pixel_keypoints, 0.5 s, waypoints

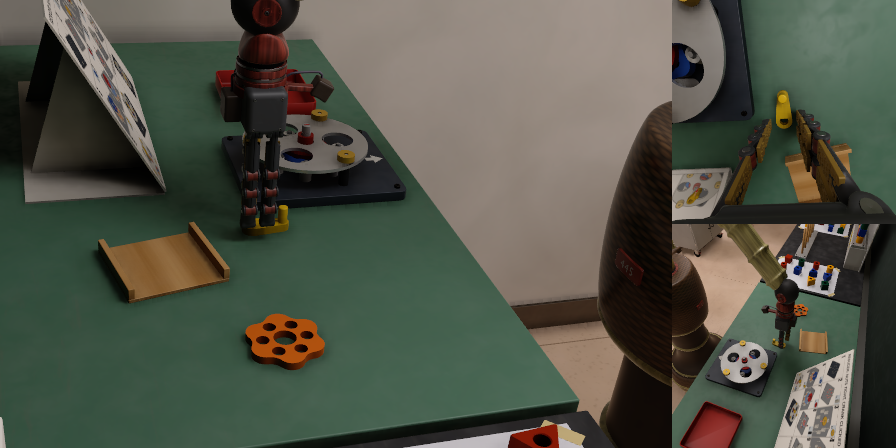R -110 -28 1306, -9 86 51, 28 51 -81, 39. Camera 693, 9 -86 -51

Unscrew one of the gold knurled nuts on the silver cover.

R424261479419373481420404479
